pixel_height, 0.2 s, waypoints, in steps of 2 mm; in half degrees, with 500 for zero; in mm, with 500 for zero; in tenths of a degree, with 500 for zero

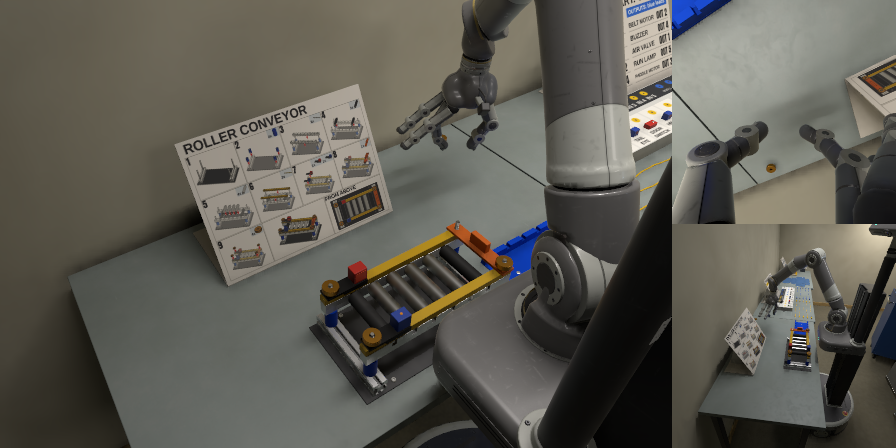R 266 685 1024, -5 100 2, -100 -5 -6, 42, tips 0 -34 176, 30 124 157, 0 31 178, -30 124 157. Base. Camera 1635, -1 67 74, 100 1 0

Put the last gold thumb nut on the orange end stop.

R461131469502478500500t500500500i500500501m500500500r500499501 B500500500
